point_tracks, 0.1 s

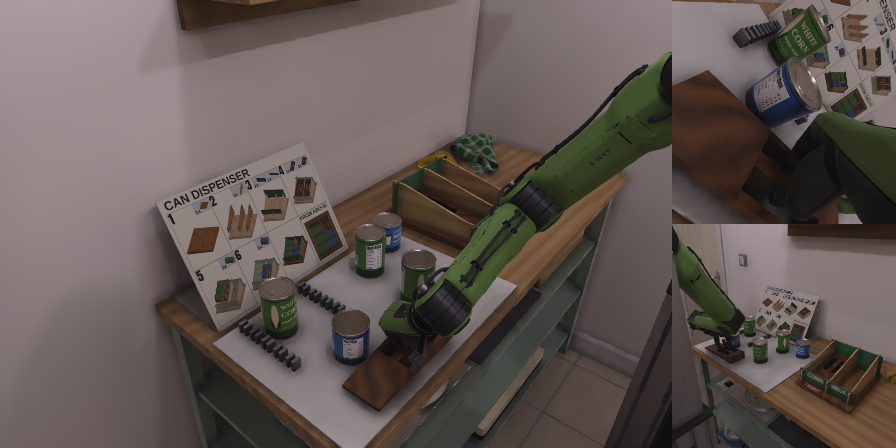R 137 237 961, 29 67 69, -72 -32 61, 3, tips 15 33 124, 16 59 125, 7 44 64, -10 38 58. Base. Camera 1541, -2 -86 -52
0: (393.0, 312.0, 0.878)
1: (411.0, 348.5, 0.954)
2: (401.2, 342.9, 0.968)
3: (0.015, 0.033, 0.124)
4: (0.016, 0.059, 0.125)
5: (0.007, 0.044, 0.064)
6: (-0.010, 0.038, 0.058)
base: (0.000, 0.000, 0.000)

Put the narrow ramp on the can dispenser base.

0: (393.5, 300.1, 0.865)
1: (411.0, 337.8, 0.941)
2: (402.5, 333.0, 0.953)
3: (0.019, 0.068, 0.107)
4: (0.023, 0.024, 0.105)
base: (0.000, 0.000, 0.001)
